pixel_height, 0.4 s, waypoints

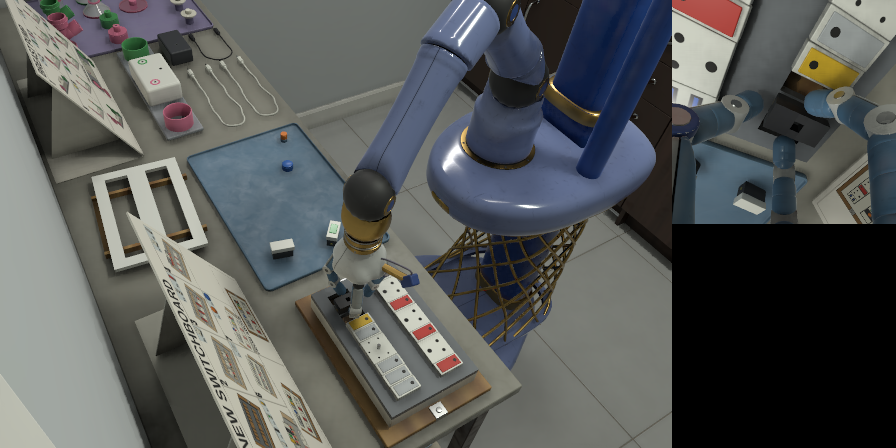R 71 850 605, -1 100 2, -88 0 -47, 34, tips 0 -25 146, 22 13 146, -22 13 146. Base. Camera 927, 3 74 67, 100 -5 0

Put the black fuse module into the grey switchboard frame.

R348291091498500499499t500500500i499499500m500500500 B500500500
